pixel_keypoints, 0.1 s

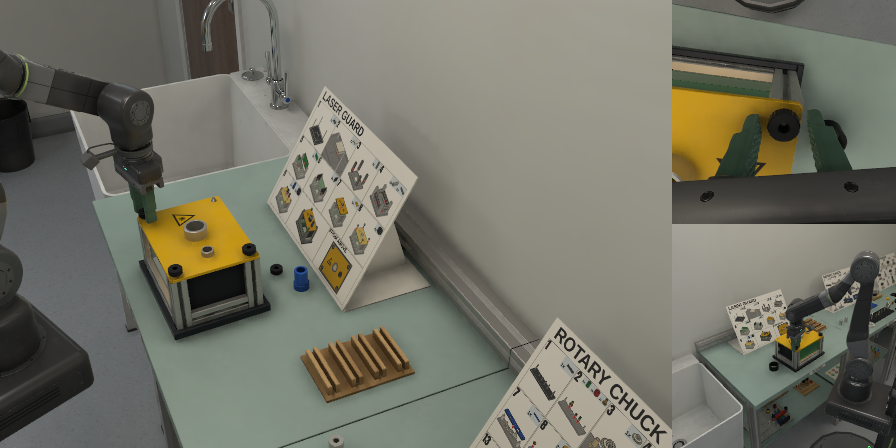R -372 -25 1619, 1 82 57, -62 -44 65, 38. Base. Camera 1923, -1 -82 -57

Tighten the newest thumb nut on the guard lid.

R300400500312483508307476492 B500500500
